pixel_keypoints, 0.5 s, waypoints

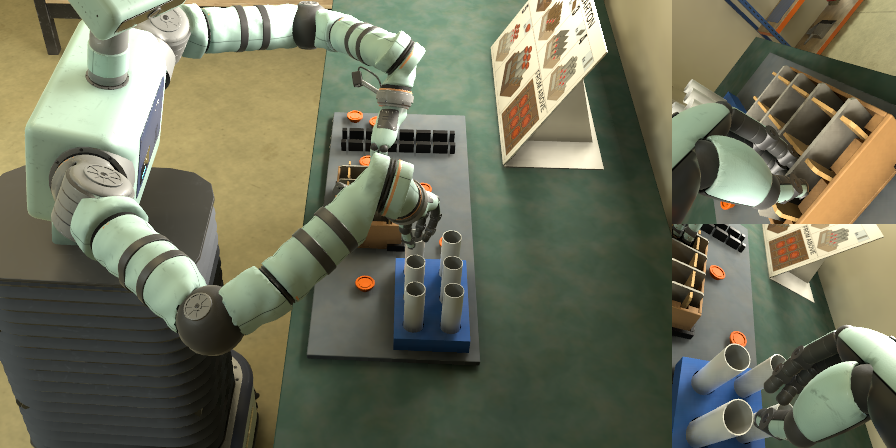R 123 21 1399, 2 73 68, 66 -52 54, 13, tips 13 27 104, 20 52 106, 5 52 105. L 80 -99 1665, 0 77 64, 20 -63 75, 0, tips 12 -34 105, 20 -46 105, 5 -44 106. Base. Camera 1146, -2 -73 -68

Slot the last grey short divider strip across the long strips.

R583438505568540502590514508t500489500i500511499m500511500 L545333500545411501542423499t500500499i500500499m500500500 B500500500
